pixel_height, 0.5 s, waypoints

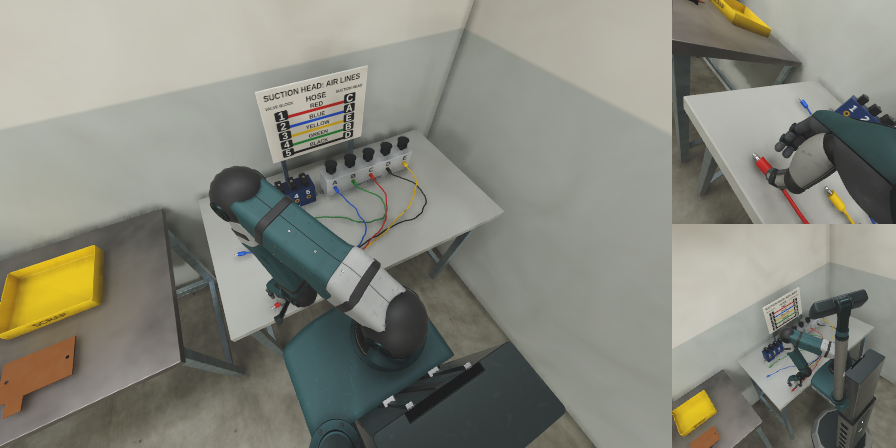R -200 887 291, -10 99 -10, -71 0 70, 27, tips 16 27 124, 23 68 125, 6 69 125. Base. Head -27 56. Camera 935, 0 82 57, 100 0 0

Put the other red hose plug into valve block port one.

R278302011500499500505t500497500i500502500m500502500
